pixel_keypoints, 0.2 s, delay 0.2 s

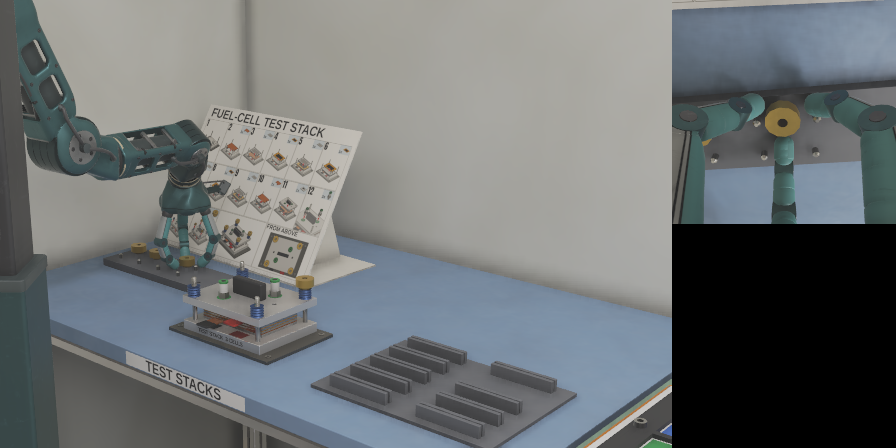R -276 63 2023, 0 96 27, 25 27 -93, 39, tips 0 -28 152, 25 14 152, -24 14 152. Base. Camera 641, 0 -96 -27

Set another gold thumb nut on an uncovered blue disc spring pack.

R349456500349544497353556503t500508500i496497500m504497500 B500500500
